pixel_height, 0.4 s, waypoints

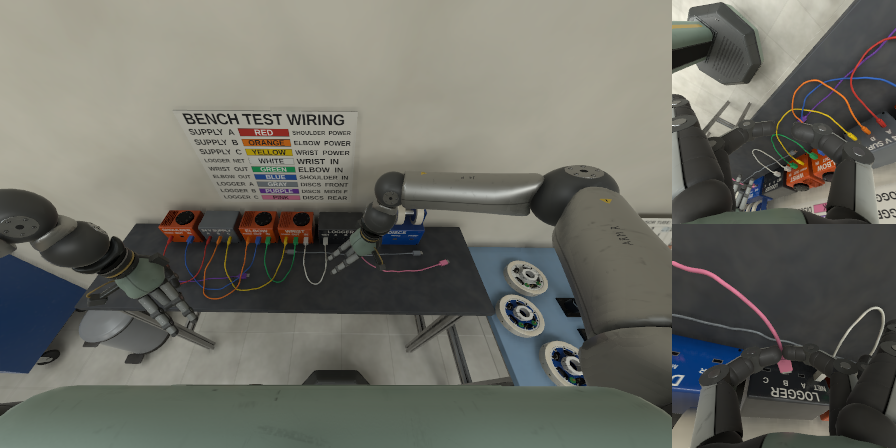R 75 628 376, -12 98 14, -90 -5 -43, 0, tips 0 -12 129, 23 104 128, 0 6 131, -23 95 135. L -390 540 220, 17 98 5, -56 5 83, 15, tips 0 17 129, 23 -102 130, 0 -16 131, -23 -103 129. Base. Head 0 51. Camera 702, 0 78 63, 100 0 0

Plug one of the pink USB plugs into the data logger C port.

R357255057501535500500t500503498i500500500m500495496r500504496 L178290162500500500499t500500500i500499499m500500500r500501501 B500500500 E500499
